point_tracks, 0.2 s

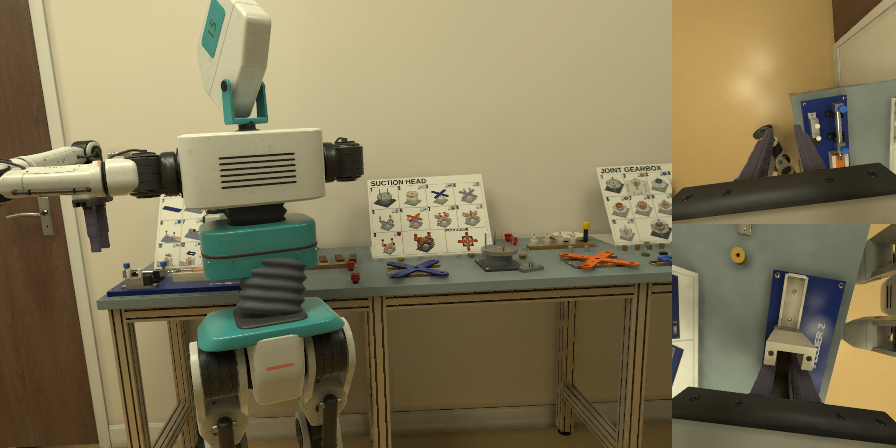R -353 128 1504, 6 98 18, 0 18 -98, 24. L -656 61 1341, 6 98 18, 2 -19 98, 38. Base. Camera 434, -5 -98 -18
0: (218.2, 226.1, 1.483)
1: (223.6, 262.0, 1.526)
2: (220.3, 265.7, 1.482)
10: (93.1, 202.2, 1.319)
11: (104.6, 242.5, 1.369)
12: (94.2, 247.3, 1.312)
base: (0.000, 0.000, 0.000)

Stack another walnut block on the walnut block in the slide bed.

0: (218.3, 226.2, 1.482)
1: (222.8, 263.1, 1.514)
2: (221.3, 264.8, 1.494)
